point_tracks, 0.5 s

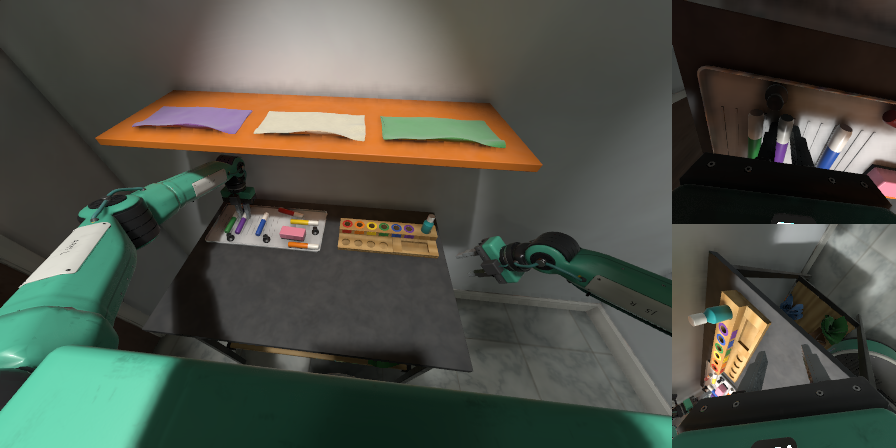R 385 119 658, -31 28 91, 55 84 -7, 50. L -362 -35 892, -2 78 63, 99 8 -7, 19. Base. Head 6 49. Camera 669, 0 -66 -75
0: (507.5, 257.5, 0.549)
1: (459.2, 253.2, 0.661)
2: (473.2, 273.5, 0.656)
10: (236.2, 187.9, 0.817)
11: (248.7, 214.7, 0.891)
12: (239.3, 213.9, 0.893)
base: (0.000, 0.000, 0.000)
head: (0.100, 0.849)

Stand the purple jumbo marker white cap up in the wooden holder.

0: (507.5, 257.5, 0.550)
1: (459.2, 253.2, 0.661)
2: (473.2, 273.5, 0.656)
10: (233.8, 181.8, 0.795)
11: (245.9, 209.7, 0.869)
12: (238.0, 209.1, 0.871)
